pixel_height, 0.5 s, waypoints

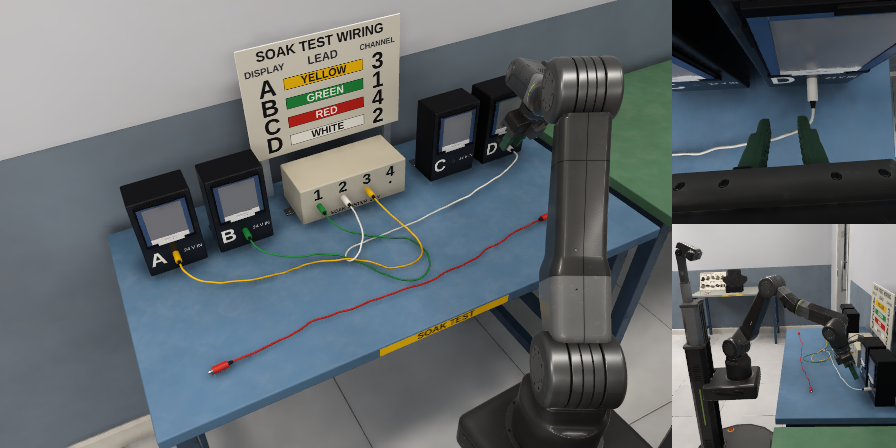R 392 785 1206, -19 91 37, 89 0 46, 28. Base. Camera 881, -3 65 76, 100 5 0

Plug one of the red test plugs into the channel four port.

R485160111499472500500 B500500500
